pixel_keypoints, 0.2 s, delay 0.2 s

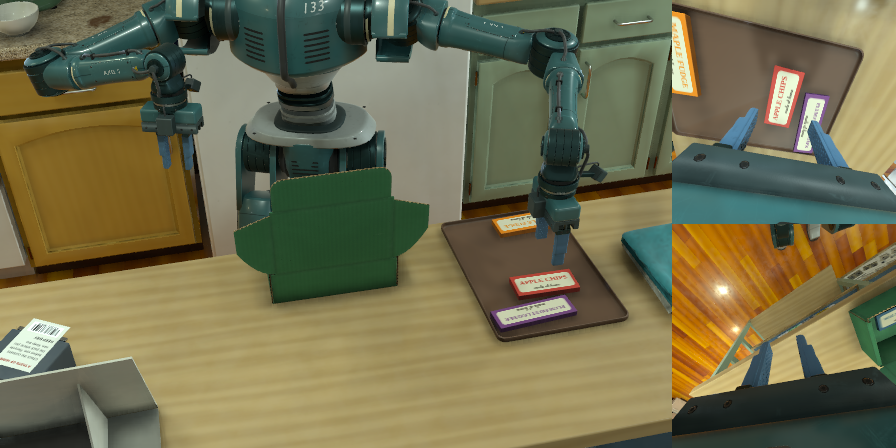R -316 -124 1713, 2 86 51, 98 7 -16, 35. L 390 39 1568, 4 81 59, 17 58 -80, 70. Base. Camera 1938, -4 -81 -59

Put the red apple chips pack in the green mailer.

R335323500 L711484521713584521696541520 B500500500
